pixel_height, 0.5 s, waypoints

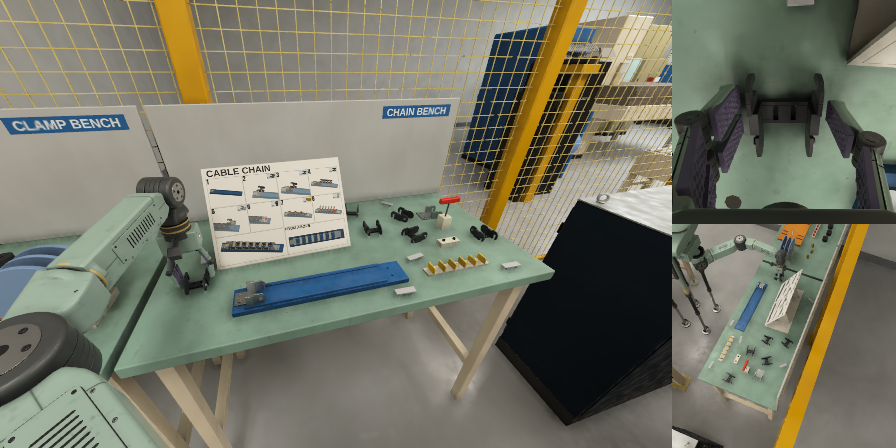R -386 469 502, 0 100 0, 94 0 34, 69. Base. Head -20 31. Camera 502, 0 52 85, 100 0 0

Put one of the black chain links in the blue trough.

R194274031500500500476
